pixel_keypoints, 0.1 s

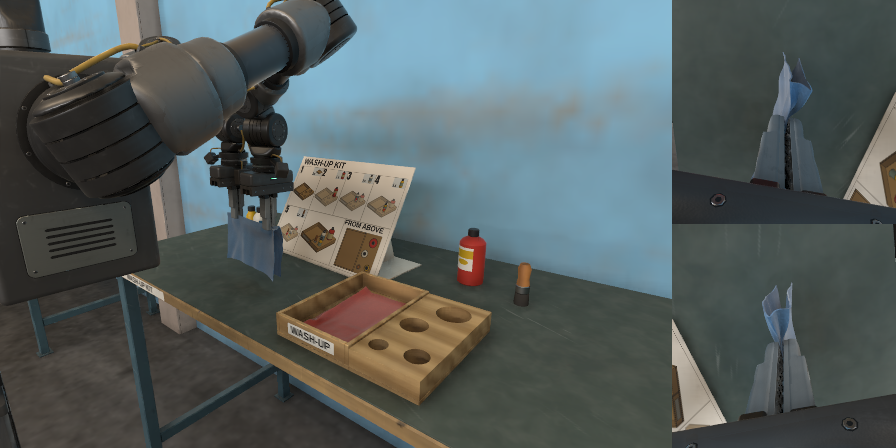R -152 0 925, 0 97 25, -72 17 -67, 2. L -248 -27 1022, -1 97 25, 73 -17 67, 2. Base. Camera 401, -2 -96 -27

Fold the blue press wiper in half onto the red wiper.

R425410507430488503417490501 L398401515404471512393473510 B500500500
